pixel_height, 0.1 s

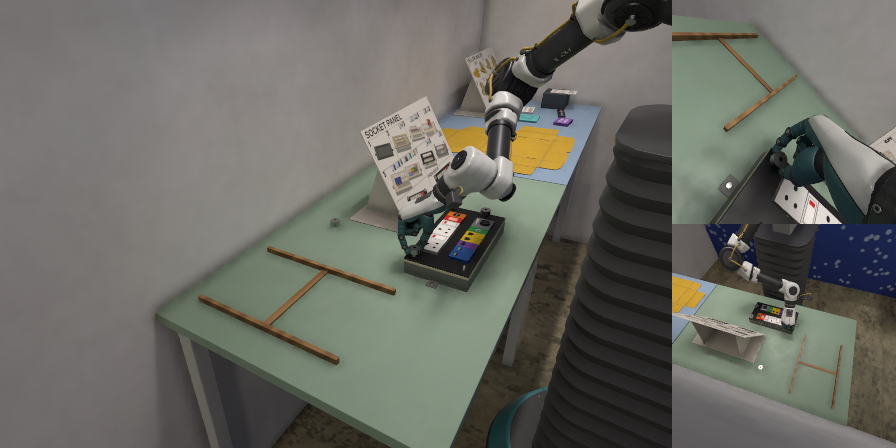R 155 533 842, 0 100 0, -93 0 37, 1, tips 4 35 124, 28 59 126, 7 44 69, -10 41 63, -21 41 56. Base. Camera 599, -2 48 87, 100 4 0

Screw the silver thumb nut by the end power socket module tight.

R413246066500500500499t512509497i495488495m500500499r500500500l500500500 B500500500
